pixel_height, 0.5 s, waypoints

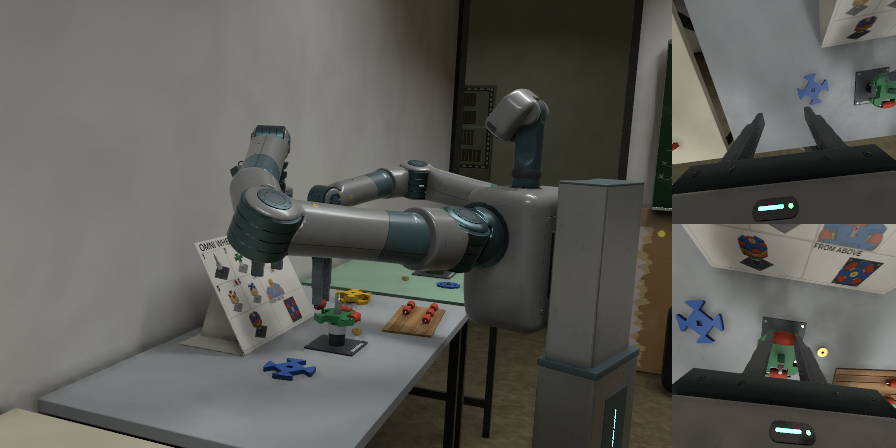R -22 419 1689, 0 100 0, 38 0 93, 39. L -132 277 1371, 0 100 0, 38 0 92, 75. Base. Camera 540, 1 13 99, 100 -4 0

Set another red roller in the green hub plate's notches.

R320300115500500499490 L267266263500499500500 B500500500
